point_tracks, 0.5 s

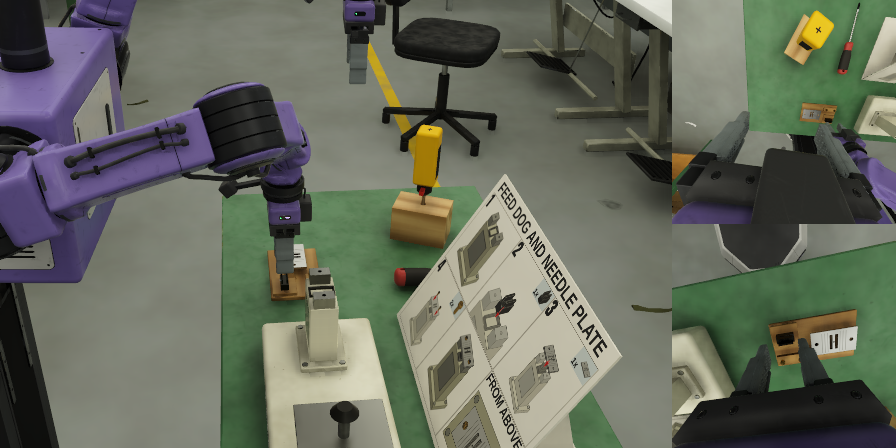R -88 58 1329, -2 86 52, -13 -51 85, 40. L 36 -279 1390, -2 86 52, 3 52 -85, 94. Base. Camera 812, 2 -86 -52
0: (281.8, 195.0, 1.267)
1: (284.1, 266.9, 1.304)
2: (281.7, 247.5, 1.355)
10: (357.8, -2.7, 1.328)
11: (356.9, 77.0, 1.342)
12: (353.6, 54.6, 1.439)
base: (0.000, 0.000, 0.000)

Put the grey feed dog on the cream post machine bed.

0: (283.3, 214.6, 1.289)
1: (285.3, 284.7, 1.326)
2: (283.0, 264.7, 1.377)
10: (358.0, -2.6, 1.328)
11: (357.1, 77.0, 1.342)
12: (353.8, 54.7, 1.439)
